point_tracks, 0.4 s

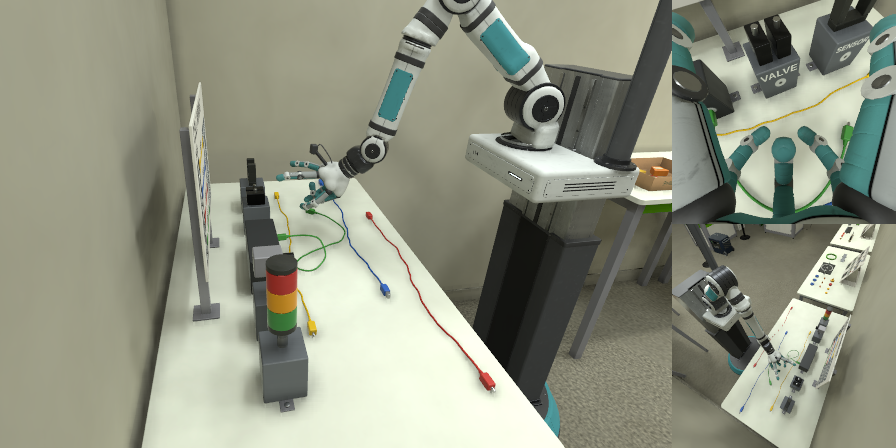R -90 -71 1210, -77 52 38, 60 36 71, 95, tips 0 -119 127, 112 -36 129, 15 21 147, 12 -17 93, -25 -8 147. Base. Camera 597, 5 -89 -46
0: (335.6, 175.1, 1.163)
1: (290.2, 190.0, 1.169)
2: (316.3, 206.2, 1.250)
3: (0.000, -0.119, 0.127)
4: (0.112, -0.036, 0.129)
5: (0.015, 0.021, 0.147)
6: (0.012, -0.017, 0.093)
7: (-0.025, -0.008, 0.147)
base: (0.000, 0.000, 0.000)

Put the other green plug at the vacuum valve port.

0: (338.9, 173.8, 1.213)
1: (296.2, 184.9, 1.243)
2: (323.8, 202.6, 1.310)
3: (0.000, -0.118, 0.127)
4: (0.112, -0.036, 0.130)
5: (0.016, 0.022, 0.147)
6: (0.012, -0.017, 0.094)
